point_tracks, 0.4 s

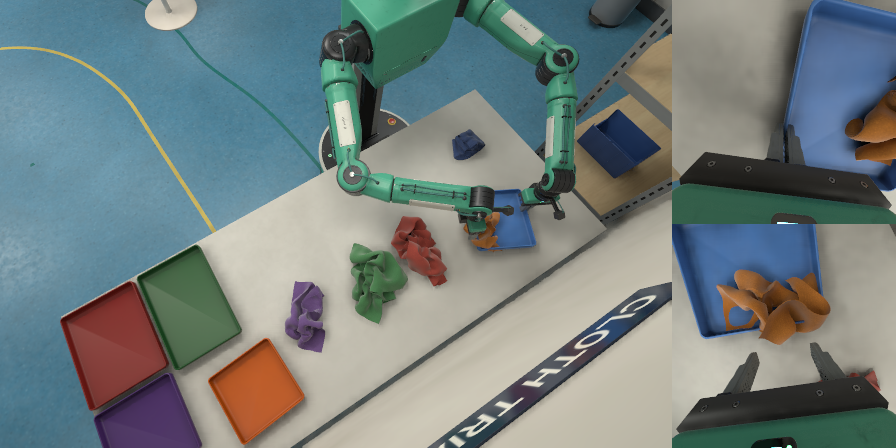R 451 4 1224, 18 33 93, 8 93 -35, 75. L 682 -58 1304, -1 36 93, -100 7 -4, 4. Base. Camera 2015, -1 -35 -94
0: (474.2, 211.4, 1.113)
1: (465.2, 211.3, 1.240)
2: (471.0, 237.6, 1.207)
10: (541.9, 192.4, 1.192)
11: (520.6, 207.2, 1.303)
12: (527.0, 206.7, 1.304)
base: (0.000, 0.000, 0.000)

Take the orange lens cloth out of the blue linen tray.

0: (472.6, 213.4, 1.146)
1: (463.9, 213.4, 1.274)
2: (469.5, 238.7, 1.240)
10: (542.3, 192.1, 1.191)
11: (521.1, 207.0, 1.302)
12: (526.6, 206.6, 1.303)
